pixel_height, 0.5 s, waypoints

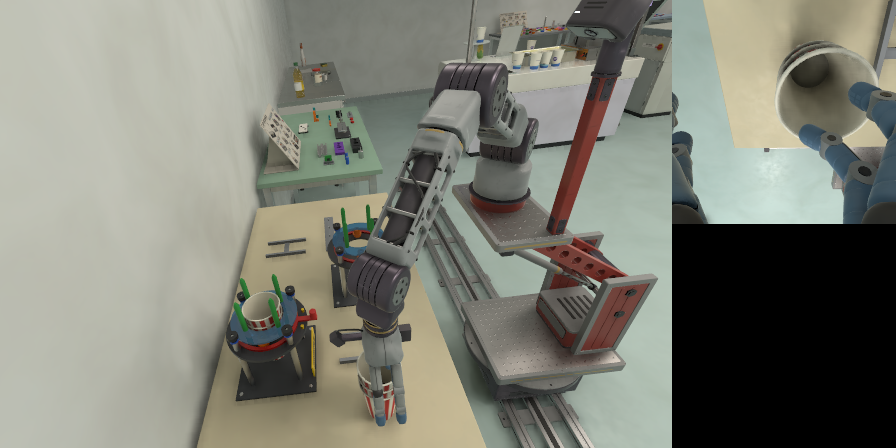R 26 623 376, -1 100 -1, -7 1 100, 126, tips 18 -85 141, 18 57 147, -18 20 147, -18 -86 141. Base. Camera 830, -6 56 82, 99 11 0

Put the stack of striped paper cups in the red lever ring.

R381381176500500500499t500496498i500500500m500500500r500499499 B500500500
